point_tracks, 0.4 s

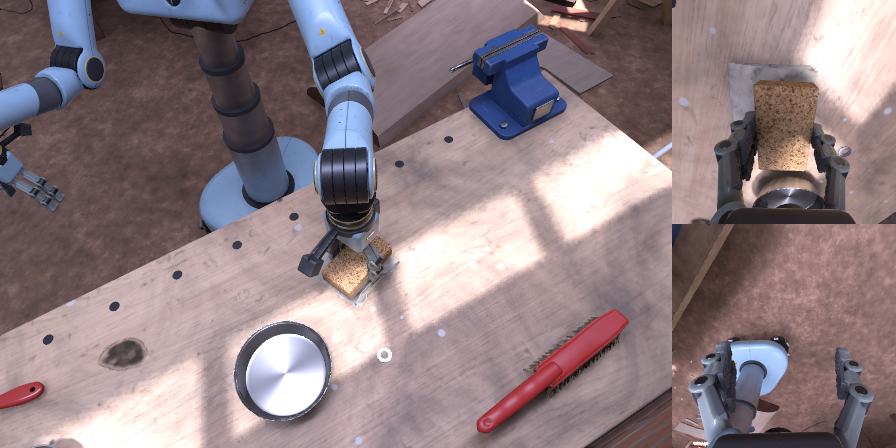R -677 -56 1050, 9 52 85, -96 -19 22, 104. L 34 62 771, 10 53 84, 76 51 -41, 59. Camera 1626, -9 -53 -85
0: (-3.0, 164.4, 0.948)
1: (57.2, 203.1, 1.036)
2: (12.5, 193.0, 1.064)
10: (350.8, 222.0, 0.670)
11: (374.6, 274.0, 0.754)
12: (337.5, 247.8, 0.787)

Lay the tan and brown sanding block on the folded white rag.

0: (-3.0, 164.5, 0.948)
1: (57.2, 203.1, 1.036)
2: (12.5, 193.0, 1.064)
10: (353.4, 228.1, 0.675)
11: (373.8, 276.8, 0.763)
12: (341.9, 254.1, 0.790)
